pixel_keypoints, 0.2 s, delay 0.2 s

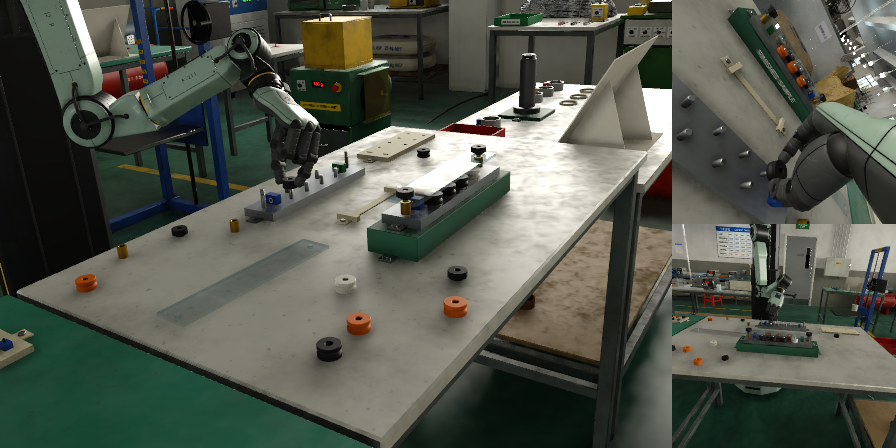R -84 -89 1253, -11 99 7, 79 13 -60, 13, tips 19 33 148, 21 76 150, 8 54 75, -14 52 67. Base. Camera 435, -6 -93 -37

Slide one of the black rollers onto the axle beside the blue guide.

R461334501451430498459432505t502510498i501491498m500500500r500500500 B500500500
